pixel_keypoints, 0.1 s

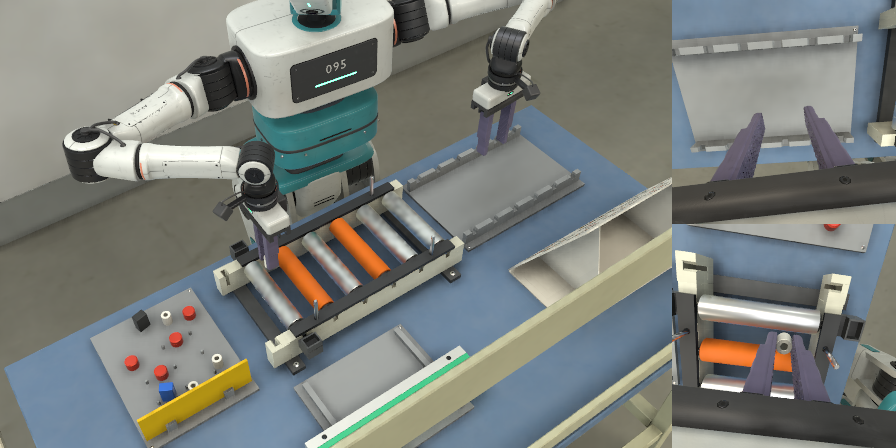R -136 69 1469, 2 68 73, -55 -60 58, 19. L 351 -183 1634, 2 67 74, -79 47 -40, 52. Base. Camera 1248, -2 -68 -74

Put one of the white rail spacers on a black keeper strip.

R445462512454531514447517510 L661314500644387501664368499 B500500500
